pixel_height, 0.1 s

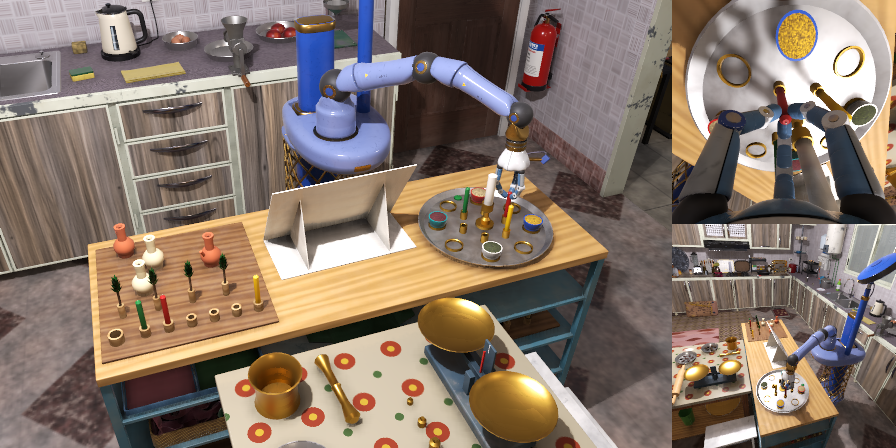R 531 1064 1610, 3 99 -11, -59 -7 -81, 9, tips 0 -12 146, 12 7 146, -10 7 146. Base. Camera 1176, 0 59 81, 100 0 0

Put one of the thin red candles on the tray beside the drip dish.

R509192113500500500498i500500500m500500500 B500500500
